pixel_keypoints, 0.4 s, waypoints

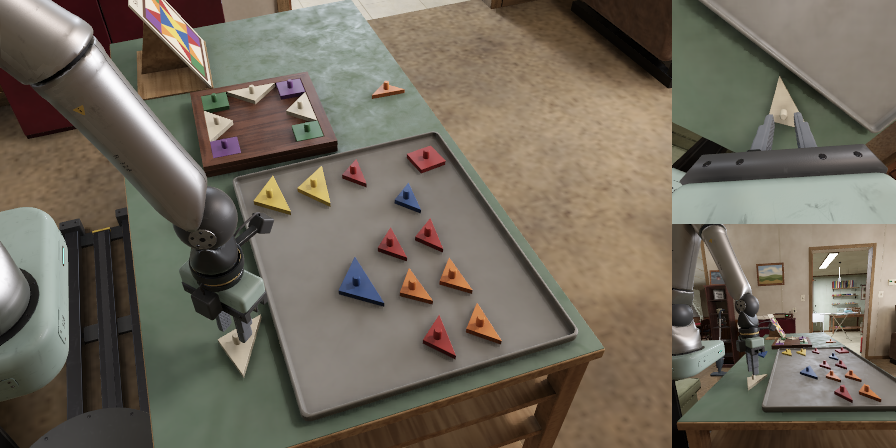R -147 150 923, 4 70 71, 84 36 -40, 28. Base. Camera 800, -5 -70 -71

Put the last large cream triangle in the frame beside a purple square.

R386587519388655517413675517
